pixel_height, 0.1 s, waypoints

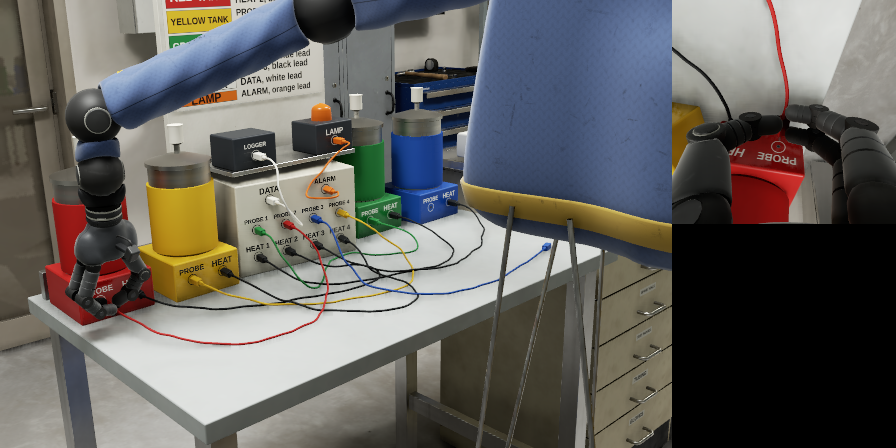R -421 533 1308, -8 98 17, -70 7 -71, 2, tips 0 -13 157, 15 11 160, -15 12 160. Base. Camera 575, -1 28 96, 100 3 0

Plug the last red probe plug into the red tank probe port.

R109305043499499500498t500504498i500495497m500494497 B500500500
